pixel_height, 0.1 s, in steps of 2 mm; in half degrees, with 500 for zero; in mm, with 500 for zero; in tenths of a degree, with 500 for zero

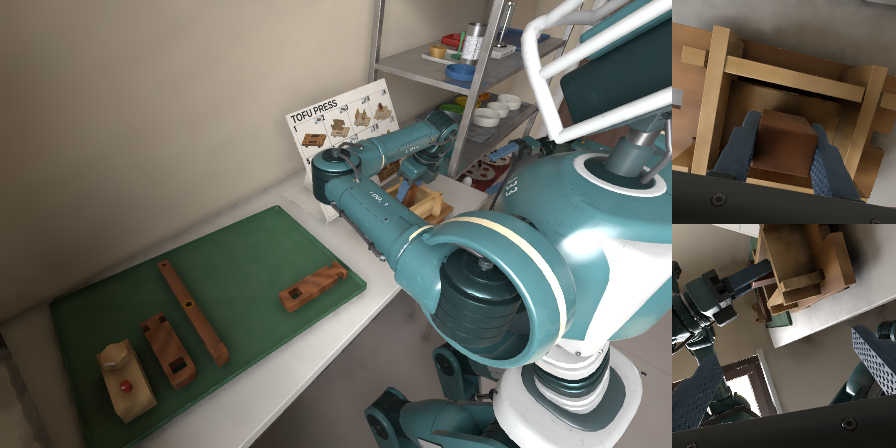R 432 487 797, -89 31 -33, 28 95 14, 110. L 205 531 763, -16 97 18, 75 0 67, 39. Base. Camera 1448, 2 64 76, 100 -3 0

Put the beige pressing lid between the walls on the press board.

R492174480500500500500 L405194455500500500462 B500500500
